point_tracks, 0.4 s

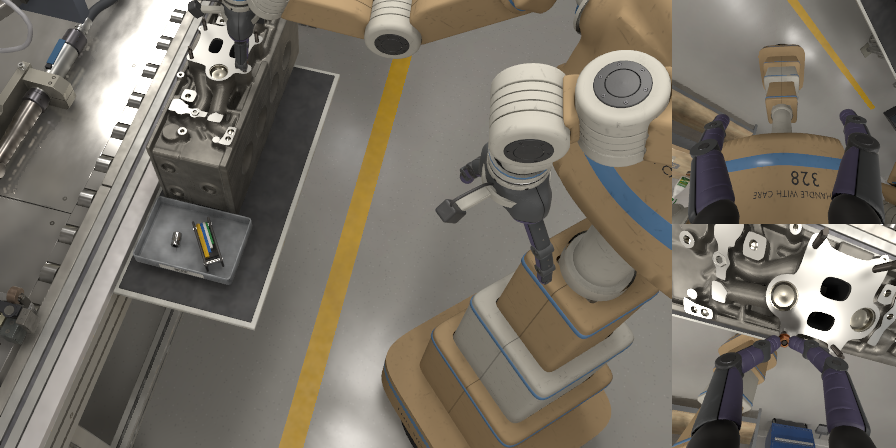R -170 -304 1280, -8 45 89, 1 -89 46, 7, tips 0 -12 145, 0 12 147. L 194 -1 797, 14 38 92, -50 -77 39, 126, tips 0 75 146, 0 -74 147. Camera 2117, 2 -47 -88
0: (239.8, 10.9, 1.174)
1: (242.1, 63.9, 1.274)
2: (243.1, 52.4, 1.286)
3: (0.000, -0.012, 0.145)
4: (0.000, 0.012, 0.147)
10: (514.5, 175.7, 0.687)
11: (467.4, 174.6, 0.826)
12: (543.6, 272.6, 0.768)
13: (0.000, 0.075, 0.146)
14: (0.000, -0.074, 0.147)

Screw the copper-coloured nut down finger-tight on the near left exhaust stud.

0: (239.2, 11.1, 1.174)
1: (237.7, 60.4, 1.278)
2: (247.1, 56.0, 1.284)
3: (0.000, -0.002, 0.141)
4: (0.000, -0.004, 0.140)
10: (514.5, 175.6, 0.687)
11: (467.4, 174.5, 0.826)
12: (543.6, 272.5, 0.768)
